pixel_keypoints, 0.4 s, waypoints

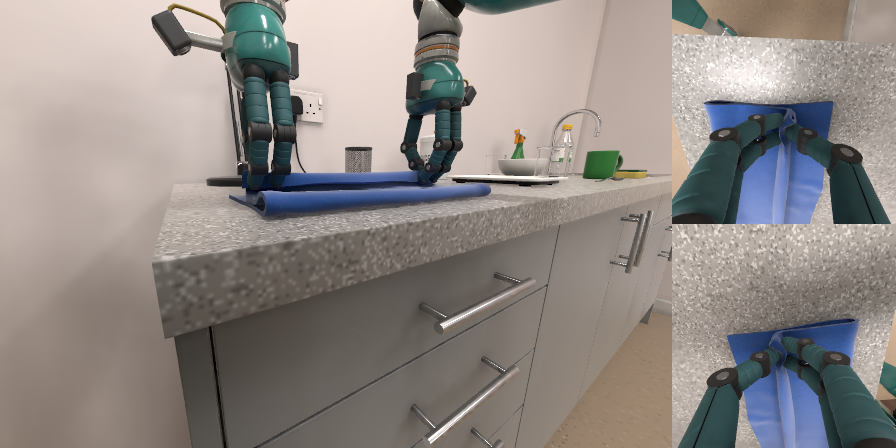R 142 -82 394, 0 97 23, 47 20 -86, 0, tips 0 -12 146, 12 5 147, -12 5 147. L -79 -54 273, -1 98 22, -51 -19 84, 2, tips 0 10 144, 12 -9 145, -12 -9 146. Camera 951, 0 -98 -22

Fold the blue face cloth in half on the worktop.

R595296500575421545605422452t500479500i500527500m500523500 L420240500420424546434426449t500517502i500483501m500482501
